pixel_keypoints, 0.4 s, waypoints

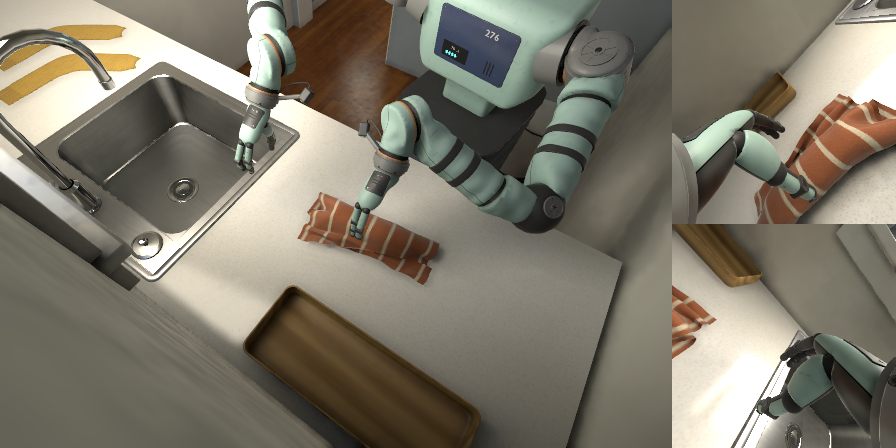R -161 -142 759, 0 50 87, -55 72 -42, 60, tips 13 3 104, 18 75 106, 3 75 105. L 61 -16 719, 0 50 86, 48 -76 44, 80, tips 13 8 104, 18 -86 105, 3 -85 105. Base. Camera 1606, 0 -50 -87

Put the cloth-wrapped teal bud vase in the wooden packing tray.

R413333499438379501412417497t500500500i500500500m500501500 L535431499542457501518515497t500500500i500500500 B500500500
